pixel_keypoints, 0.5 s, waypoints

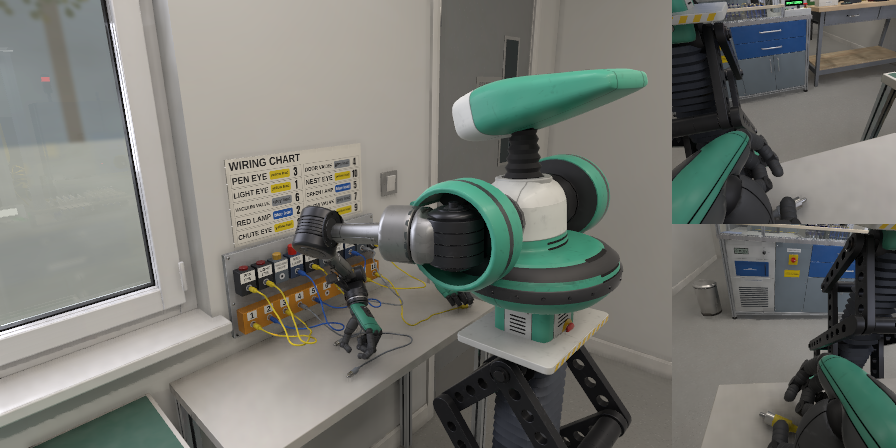R 432 258 1391, 54 74 39, 34 23 -91, 11, tips 17 28 107, 17 65 108, 6 43 74, -10 40 66, -21 39 60. L 45 341 1067, -34 93 -13, -70 -15 70, 13, tips 18 -27 106, 17 -67 107, 7 -43 74, -10 -40 66, -21 -39 59. Base. Camera 666, -5 -96 -27

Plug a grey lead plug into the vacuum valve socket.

R612576500t500501499i500500500m500500500r500500500l500500500 L533659514514722513521728518t500500500i500500501m500499499r500500500l499499499
